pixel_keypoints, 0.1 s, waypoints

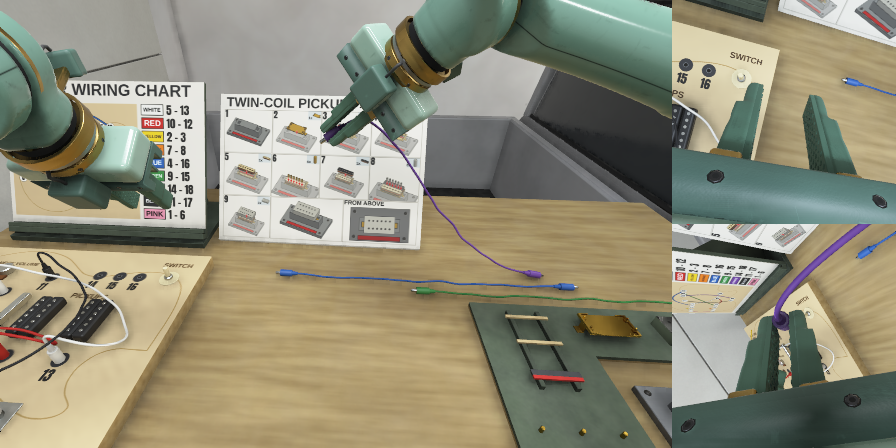R -1 -122 429, -61 34 71, 57 82 9, 10. L -236 -32 408, 2 31 95, 100 2 -3, 32. Base. Head -14 34. Camera 418, 0 -83 -56

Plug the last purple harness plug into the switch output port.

R563209386486311422498331427 L235384499 B500500500 E500500
